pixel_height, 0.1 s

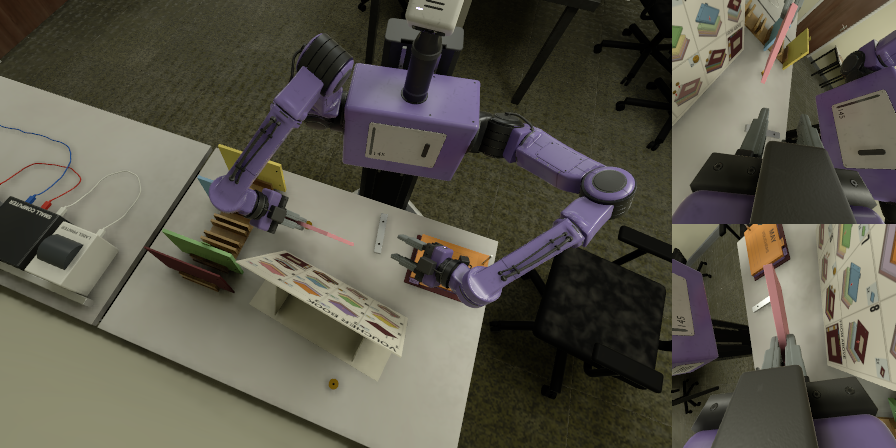R -88 834 410, 68 74 4, -37 38 -85, 9. L 172 841 344, -69 39 60, 28 -63 73, 42. Base. Camera 1048, 1 90 44, 100 -1 0

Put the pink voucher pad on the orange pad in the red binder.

R324225207513504481491 L384245213492502503500 B500500500
